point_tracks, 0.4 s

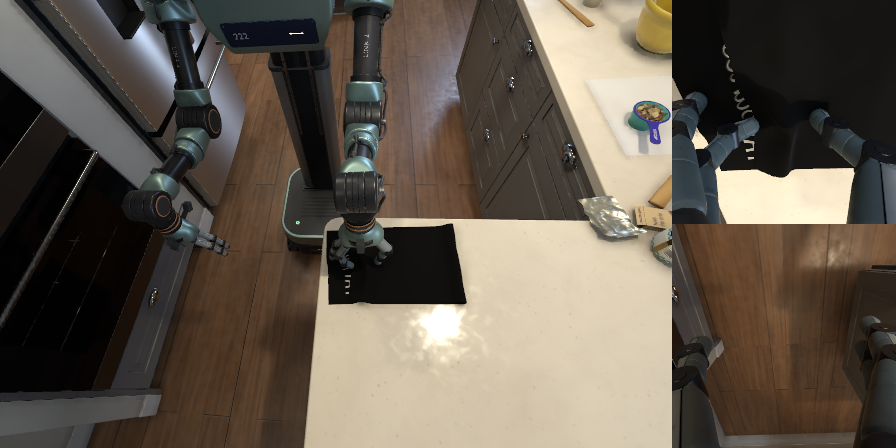R -391 70 863, 9 47 88, 99 2 -11, 126, tips 0 -75 146, 12 74 147, -12 74 147. L 64 82 691, 13 58 81, 99 -2 -14, 68, tips 0 32 146, 12 -75 146, -12 -31 147. Camera 1586, -9 -47 -88
0: (176.1, 228.6, 0.758)
1: (175.3, 246.8, 0.871)
2: (223.3, 248.1, 0.856)
3: (0.000, -0.075, 0.146)
4: (0.012, 0.074, 0.147)
5: (-0.012, 0.074, 0.147)
10: (359.8, 229.5, 0.595)
11: (382.1, 258.6, 0.685)
12: (344.0, 258.6, 0.698)
13: (0.000, 0.032, 0.146)
14: (0.012, -0.075, 0.146)
15: (-0.012, -0.031, 0.147)

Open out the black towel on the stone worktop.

0: (176.2, 228.6, 0.758)
1: (175.4, 246.9, 0.871)
2: (223.4, 248.2, 0.855)
10: (357.0, 230.8, 0.596)
11: (380.1, 259.6, 0.686)
12: (342.3, 259.8, 0.699)
14: (0.012, -0.073, 0.147)
15: (-0.012, -0.031, 0.146)
